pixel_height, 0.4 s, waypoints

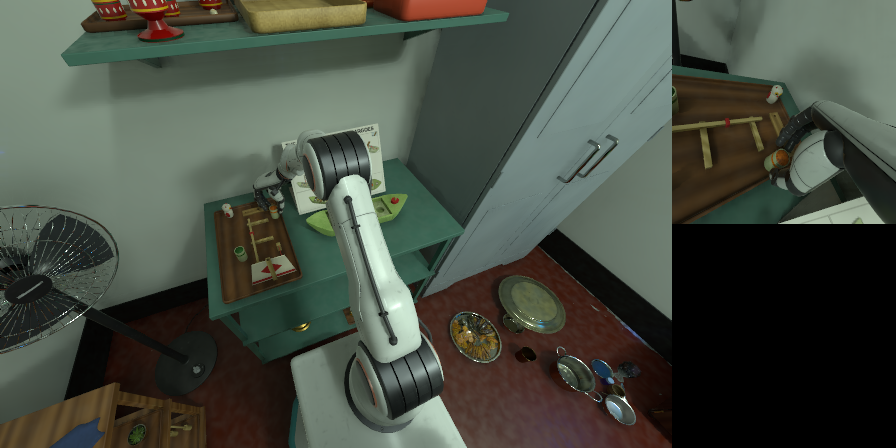R -258 727 710, 0 100 -1, -90 0 44, 42, tips 21 35 177, 34 98 178, 9 98 178, -14 57 94, -30 55 85. Base. Camera 788, 0 76 65, 100 0 0

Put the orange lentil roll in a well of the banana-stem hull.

R272207059500500500498t500503500i500498500m500498500r500500500l500500500 B500500500
